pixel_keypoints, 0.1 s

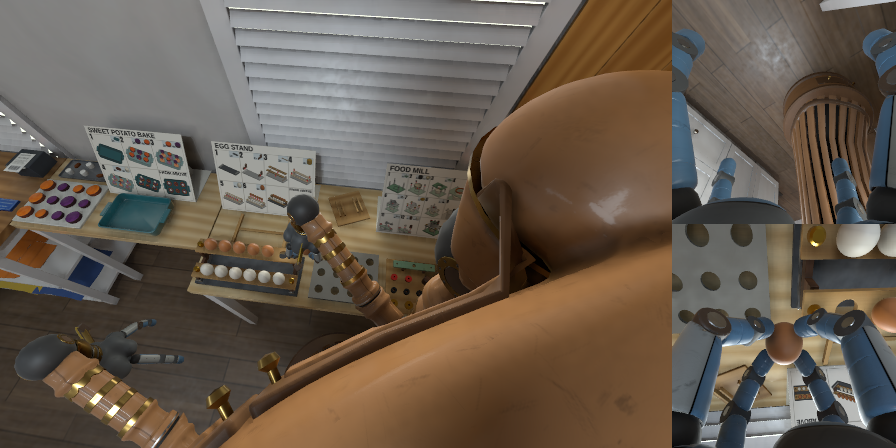R -103 85 913, -7 43 90, -61 -74 30, 37, tips 0 -28 178, 28 0 178, 0 29 178, -28 0 178. L -571 404 759, 0 50 86, -7 -86 50, 195, tips 0 110 179, 110 0 179, 0 -110 179, -110 0 179. Base. Camera 991, 0 -50 -86

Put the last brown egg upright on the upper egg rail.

R454513492460541494453526490t500505498i490500496m500491496r510500496 L274702500 B500500500
